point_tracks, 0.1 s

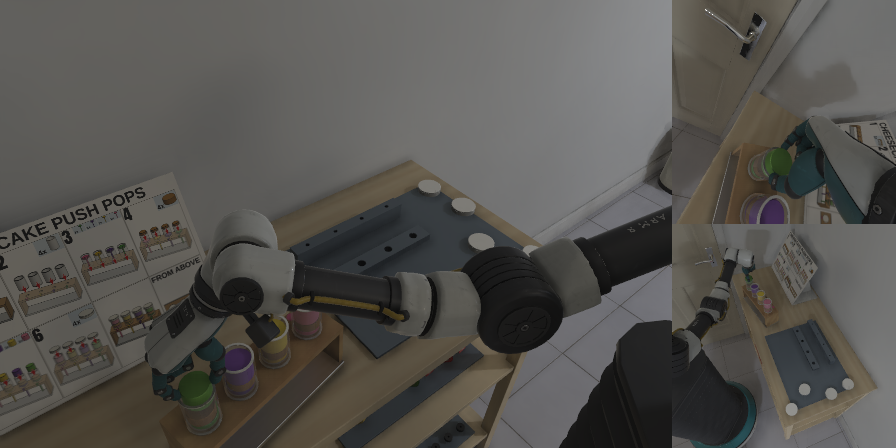R -189 213 683, 2 74 68, -89 32 -33, 24, tips 15 19 124, 15 71 125, 7 45 64, -10 42 58, -22 41 52. Base. Camera 803, 1 -76 -65
0: (171.4, 329.9, 0.602)
1: (208.5, 376.9, 0.690)
2: (175.8, 391.0, 0.676)
3: (0.015, 0.019, 0.124)
4: (0.015, 0.071, 0.125)
5: (0.007, 0.045, 0.064)
6: (-0.010, 0.042, 0.058)
7: (-0.022, 0.041, 0.052)
base: (0.000, 0.000, 0.000)

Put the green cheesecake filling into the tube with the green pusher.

0: (169.8, 330.4, 0.601)
1: (201.6, 379.8, 0.687)
2: (180.0, 389.1, 0.677)
3: (0.016, 0.026, 0.124)
4: (0.016, 0.064, 0.124)
6: (-0.011, 0.042, 0.057)
7: (-0.021, 0.041, 0.052)
